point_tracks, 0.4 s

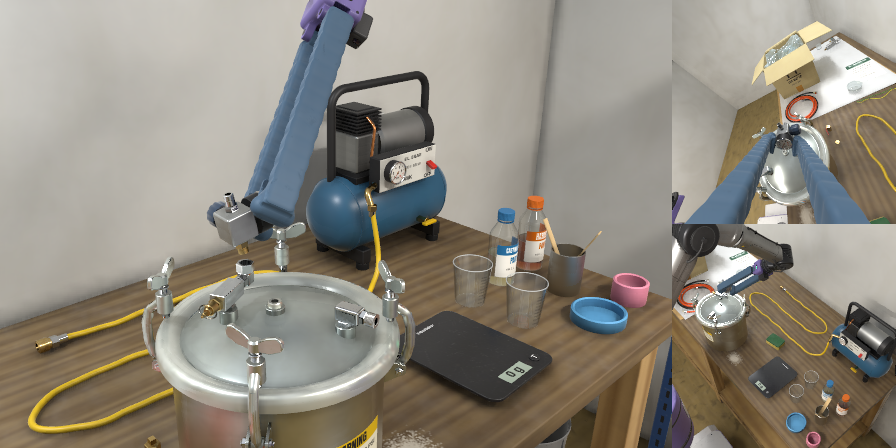R -79 -16 783, -27 89 -37, -43 23 87, 43. Camera 642, 0 -92 -39
0: (295.0, 119.1, 0.827)
1: (274.2, 201.1, 0.756)
2: (255.4, 215.2, 0.811)

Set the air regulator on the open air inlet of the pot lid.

0: (284.0, 115.7, 0.824)
1: (271.3, 203.4, 0.762)
2: (254.8, 214.7, 0.808)
